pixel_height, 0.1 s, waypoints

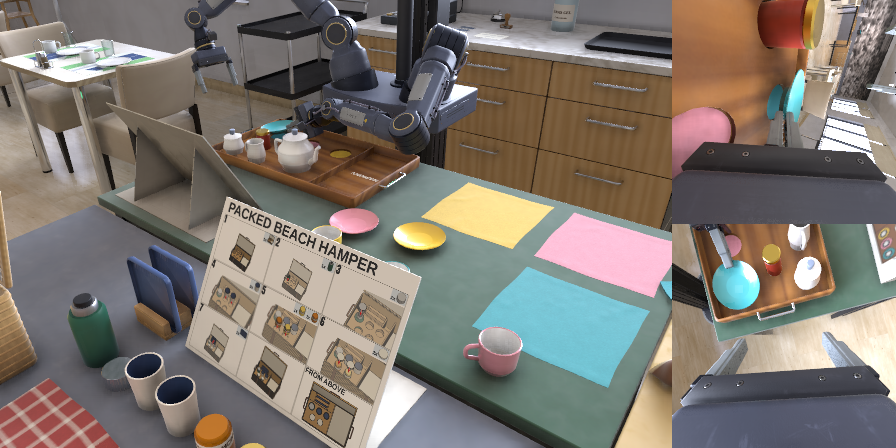R -413 527 1835, 28 90 -32, -76 0 -65, 109. L -175 657 1759, -69 45 56, -34 -89 29, 3. Base. Camera 711, -2 51 86, 100 3 0

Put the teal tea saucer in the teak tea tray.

R219085184500500501500 L290127052500500500497 B500500500
